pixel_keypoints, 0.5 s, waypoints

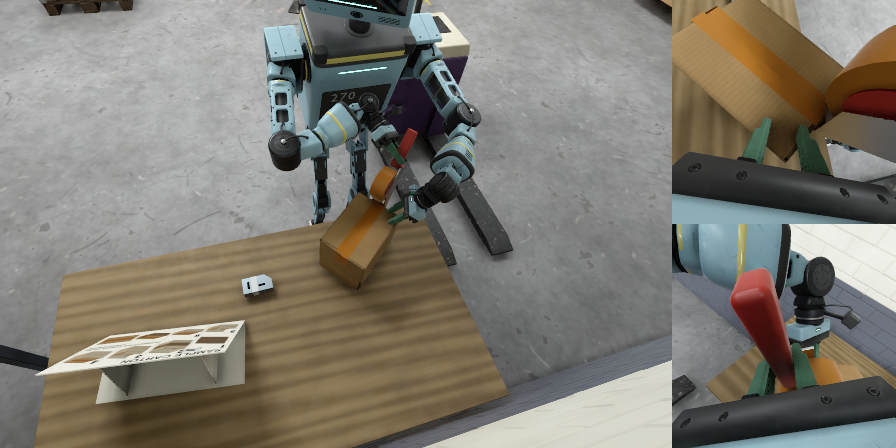R 216 -210 1075, 56 83 -1, -46 29 -84, 22. L 189 -27 1108, -62 39 69, 8 -84 54, 35. Base. Camera 1115, 5 -53 -84

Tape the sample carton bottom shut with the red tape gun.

R546340459568386452566387469 L581466508554477511555501507 B500500500
